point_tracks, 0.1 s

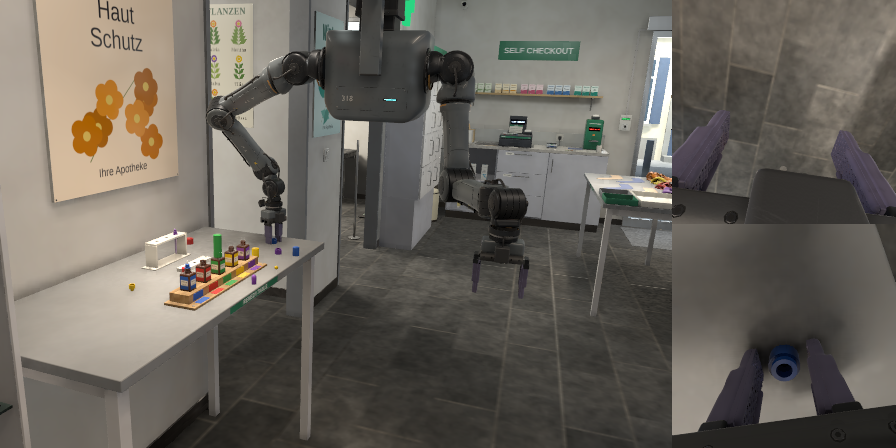R -245 61 2131, -3 97 24, 65 -16 74, 40. L 385 155 1292, -3 97 24, -96 -10 27, 94. Base. Camera 1473, 3 -97 -24
0: (272.7, 208.8, 2.102)
1: (266.9, 240.1, 2.108)
2: (278.2, 237.3, 2.153)
10: (502.1, 239.5, 1.263)
11: (472.1, 285.0, 1.307)
12: (521.9, 291.3, 1.276)
base: (0.000, 0.000, 0.000)

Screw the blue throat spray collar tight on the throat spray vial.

0: (272.7, 208.7, 2.102)
1: (270.7, 239.1, 2.123)
2: (274.6, 238.1, 2.138)
